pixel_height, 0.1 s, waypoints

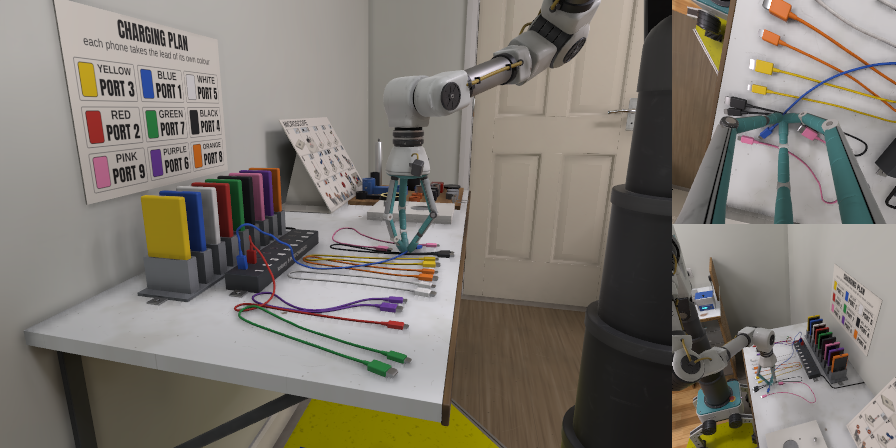R 138 269 854, 0 100 0, -89 0 45, 0, tips 0 -8 200, 4 2 201, -3 1 201. Base. Camera 286, 0 25 97, 100 2 0

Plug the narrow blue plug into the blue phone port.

R405245017500500500521t500516494i478487489m523488489 B500500500
